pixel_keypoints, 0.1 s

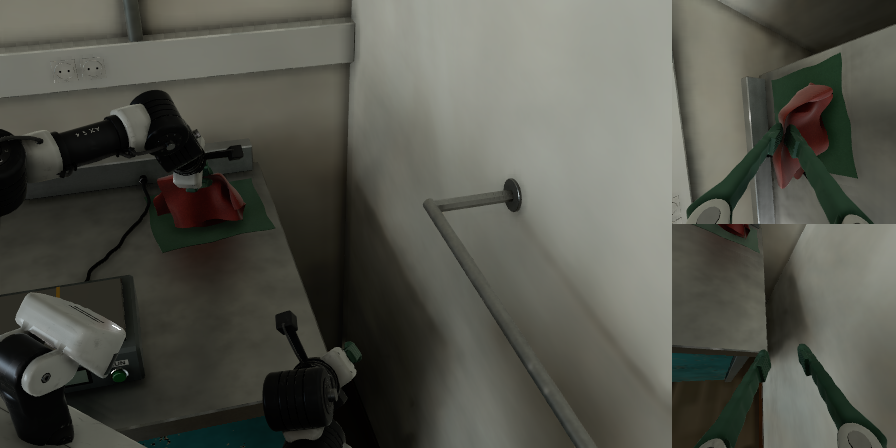R 1 216 1184, 19 0 98, 80 -58 -15, 43. L -275 -98 1588, 3 16 99, -4 99 -16, 3. Camera 1878, 2 -80 -59

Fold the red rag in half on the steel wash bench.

R484728500 L360390472369429472369408474
